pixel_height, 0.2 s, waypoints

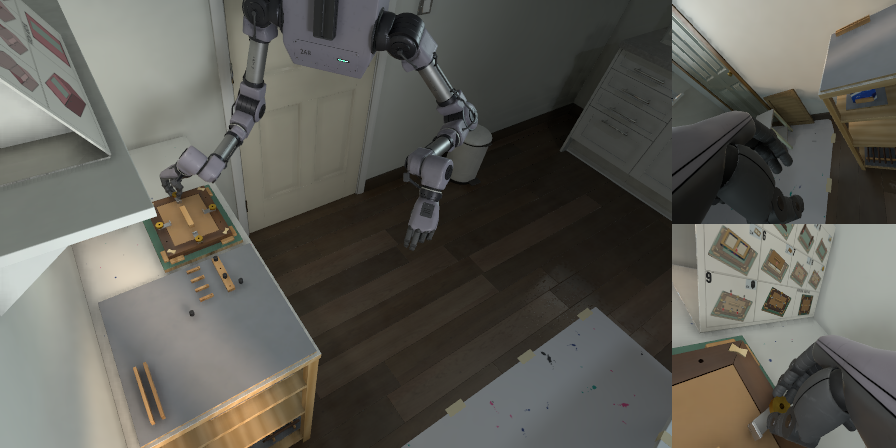R -499 1079 1102, -3 100 0, -87 -2 50, 16, tips 15 30 124, 22 60 126, 5 62 125, -12 43 56, -28 40 51. L 301 940 822, -1 100 0, 31 1 95, 34, tips 15 -23 124, 23 -71 125, 5 -71 125, -11 -40 66, -27 -38 60. Base. Camera 1142, 6 73 68, 100 -8 0

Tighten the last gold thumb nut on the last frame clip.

R174192063502481500487t501501500i500500500r500500500l500500500 L410238202500500500501t500500500i500500500m500500499r500500500l500500499
